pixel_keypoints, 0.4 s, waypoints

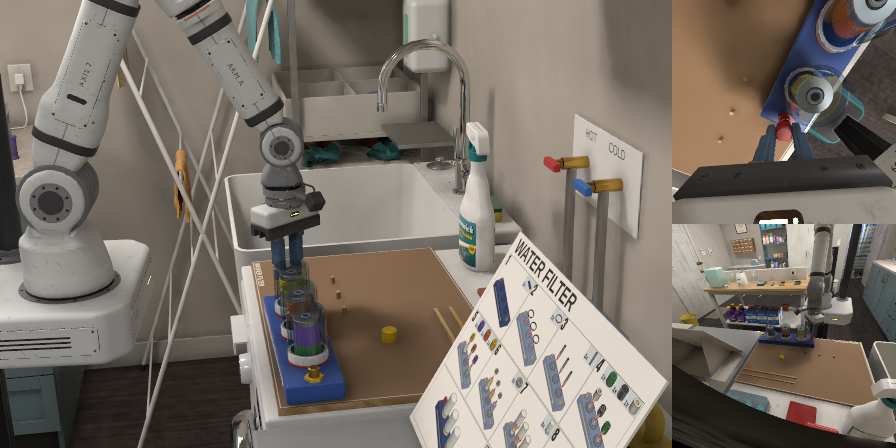R -80 79 1669, 3 94 33, -74 24 -63, 22. Base. Camera 708, -3 -94 -33

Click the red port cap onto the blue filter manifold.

R448474499456573495447579503 B500500500
